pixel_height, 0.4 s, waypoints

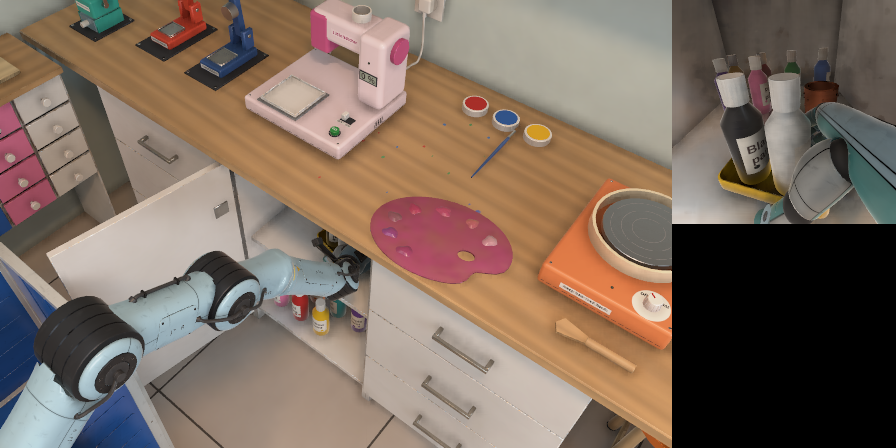R 25 1338 1068, -30 76 58, 79 -14 59, 97, tips 18 -2 148, 25 113 150, 4 113 149, -15 113 145, -33 114 127. Camera 1365, 0 76 65, 100 0 0

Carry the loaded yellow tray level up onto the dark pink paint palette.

R344246027500500500480t500512500i500490500m501488500r500489500l500489503
